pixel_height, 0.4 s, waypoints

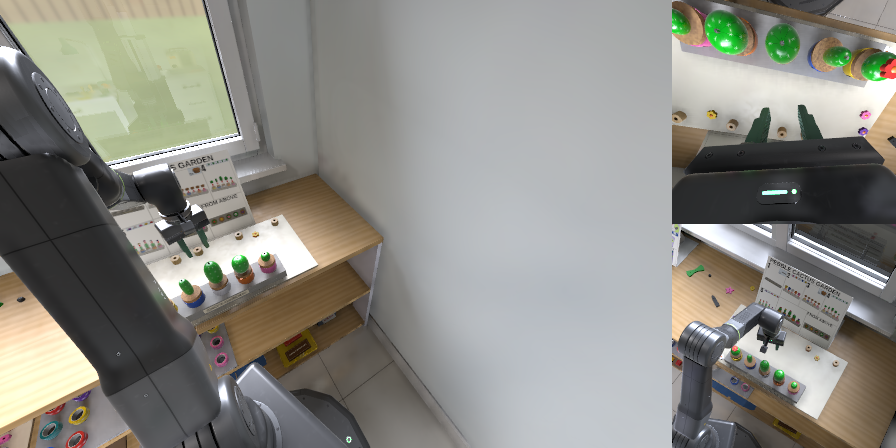R -401 549 482, 0 100 0, -67 0 -74, 39. Base. Camera 702, 0 69 73, 100 0 0

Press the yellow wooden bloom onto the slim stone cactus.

R236224116500529500500 B500500500
